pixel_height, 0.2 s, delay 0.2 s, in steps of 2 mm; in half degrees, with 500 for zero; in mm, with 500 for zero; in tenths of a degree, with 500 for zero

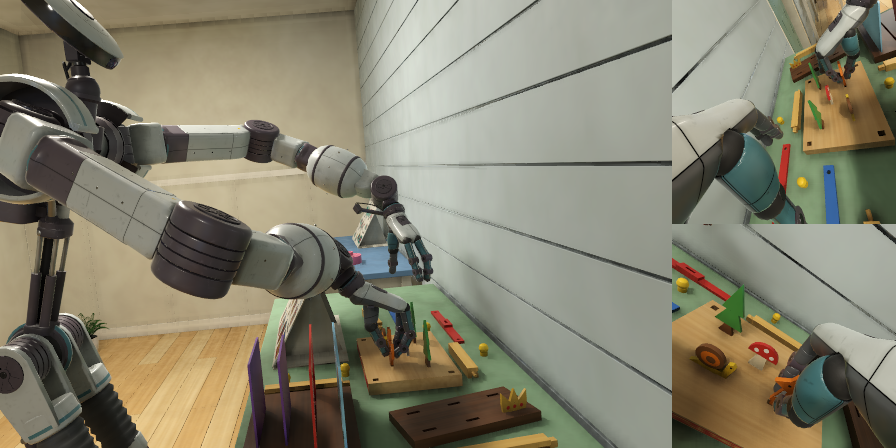R 89 424 1180, 4 100 1, 100 -4 5, 1, tips 21 46 153, 30 67 155, 6 68 154. L 173 318 1489, 0 100 0, -47 0 88, 119, tips 21 14 152, 30 -130 154, 6 -130 154. Base. Camera 1252, -1 11 99, 100 9 0

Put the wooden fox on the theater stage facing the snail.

R390347413500500499499t502511497i499494497m500496498 L406271467t500500500i500500500m500500500 B500500500
